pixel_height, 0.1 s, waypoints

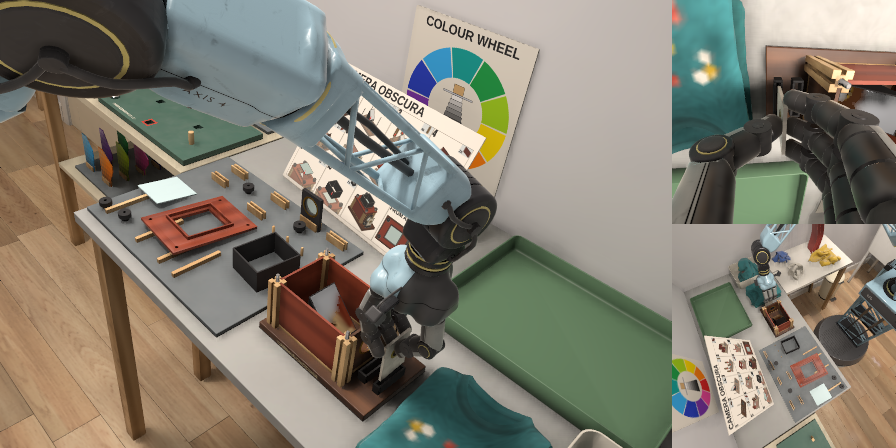R 154 650 614, -5 99 14, -69 -13 71, 0, tips 0 -12 175, 30 8 178, 0 9 178, -30 9 177. Camera 768, 6 59 81, 100 -10 0

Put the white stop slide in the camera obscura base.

R396342111501500499500t500526487i500485493m500485493r500487494
